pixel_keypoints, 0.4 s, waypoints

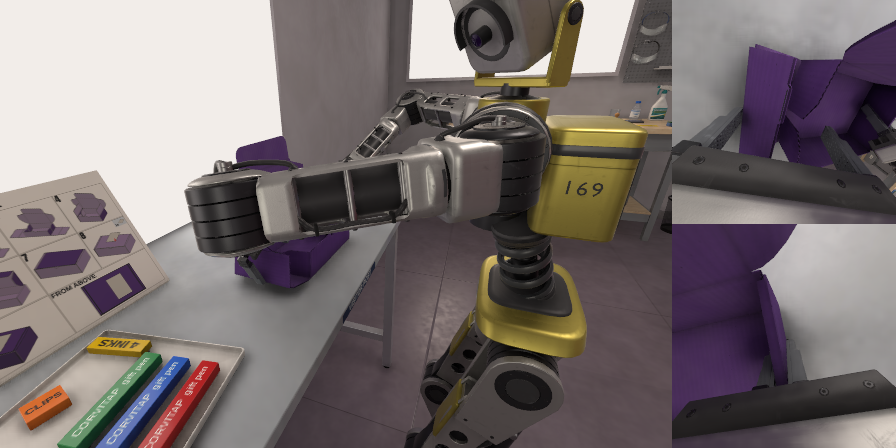R -47 10 1019, -41 73 55, 43 -38 82, 9. L -149 79 773, 21 66 72, 36 -74 57, 110. Base. Camera 438, -3 -92 -40

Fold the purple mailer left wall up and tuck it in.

R501467507483512510485509502 L413485485449490489428563517 B500500500
